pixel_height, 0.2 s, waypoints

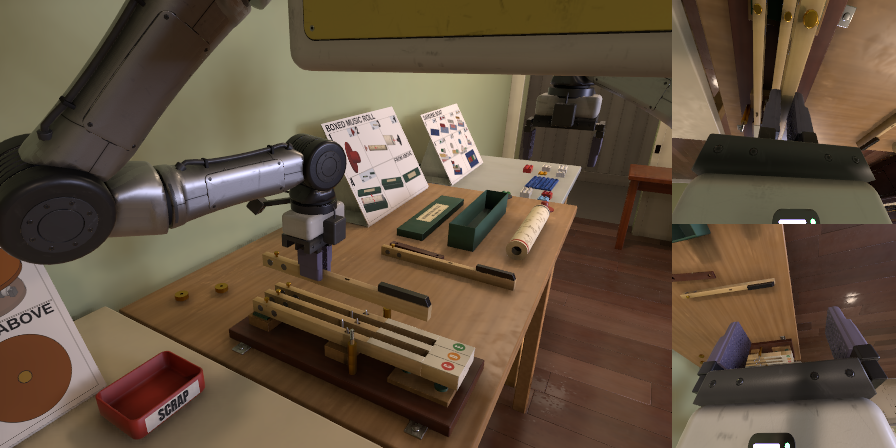R 397 185 777, 0 100 0, 84 0 -54, 94. L -38 326 624, -1 100 1, 55 0 84, 12. Camera 455, -1 37 93, 100 1 0

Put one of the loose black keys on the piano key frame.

R558154270500500500500 L309279120499500501496
